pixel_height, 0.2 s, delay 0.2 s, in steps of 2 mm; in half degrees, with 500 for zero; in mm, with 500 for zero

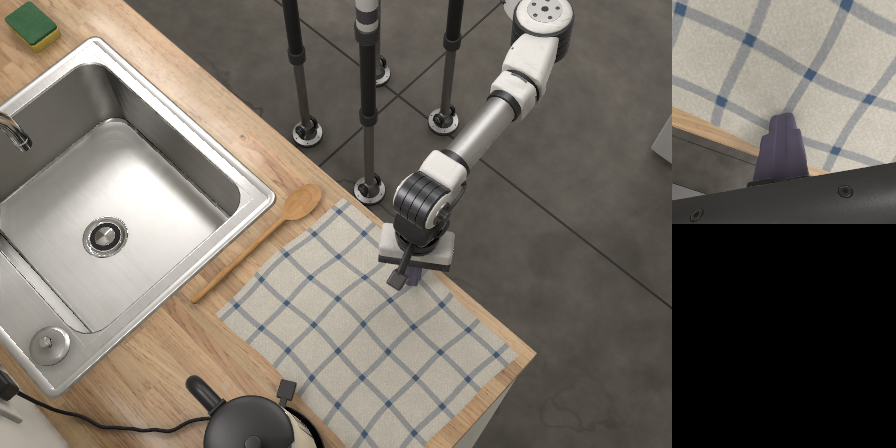R 70 1238 480, -2 99 -13, -98 0 17, 0. Camera 2177, -4 90 42, 100 4 0

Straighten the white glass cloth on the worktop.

R408280465500500500501
